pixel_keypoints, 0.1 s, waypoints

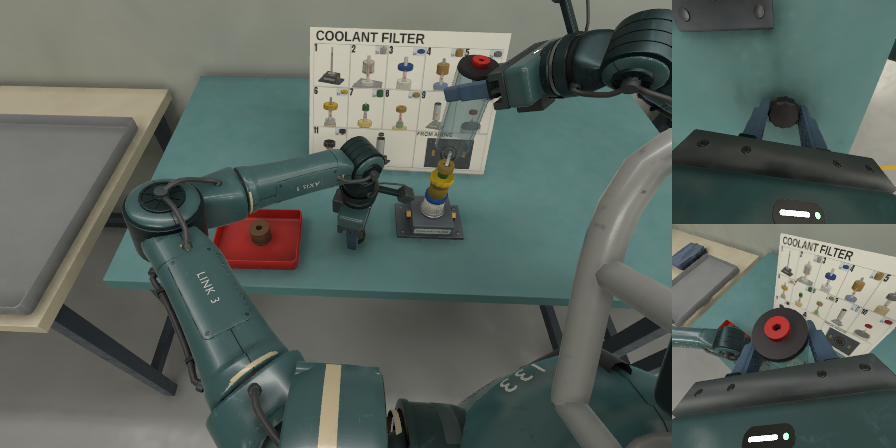R 193 -205 537, -56 -16 81, 74 -54 40, 56. L 41 23 755, 0 60 80, -30 76 -57, 39. Base. Camera 1483, 0 -60 -80

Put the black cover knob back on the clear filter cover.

R712269500614306505642280498 L521456496516528501522500493 B500500500
